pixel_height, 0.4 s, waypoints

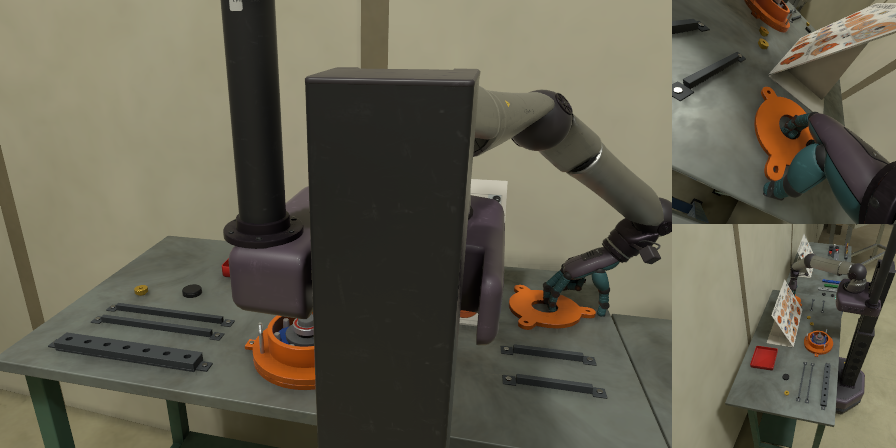R 494 573 964, 0 100 0, -97 0 25, 81, tips 15 -1 124, 24 95 125, 6 95 124, -10 40 66, -21 39 59. Base. Camera 586, -1 36 93, 100 1 0

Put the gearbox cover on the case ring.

R575309010500500499487t500509500i500491500m500494501r500500500l501500500 B500500500
